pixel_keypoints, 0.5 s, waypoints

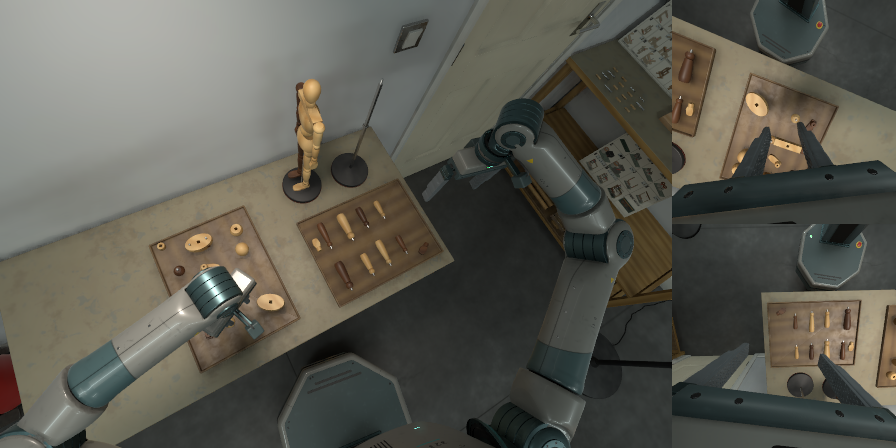R 290 -87 839, -14 35 93, -94 24 -23, 128. L -236 205 795, -14 35 93, -53 77 -37, 49. Base. Camera 1028, 14 -35 -93

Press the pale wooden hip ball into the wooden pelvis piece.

R639410499638437499588456499 L380637619385663605393624602 B500500500
